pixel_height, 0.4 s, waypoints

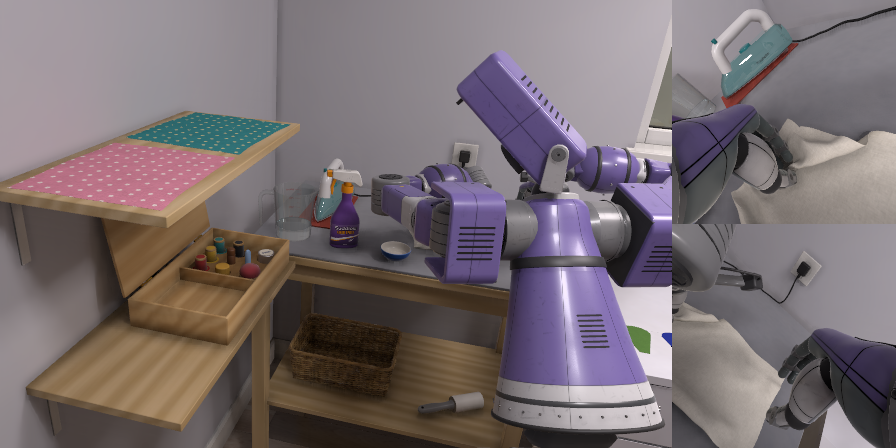R 559 563 1423, 0 100 5, -1 -5 100, 41, tips 15 19 125, 21 74 125, 4 75 126, -12 75 122. L 326 660 1487, 0 100 0, 85 0 -53, 10, tips 15 -35 125, 21 -61 125, 4 -58 125, -13 -61 121. Base. Camera 676, 2 40 92, 100 -6 0

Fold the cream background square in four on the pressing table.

R522217112t500500500i500500500m500500500r499499501 L432235015500500500491t500491500i500508500m500509500r500508500 B500500500
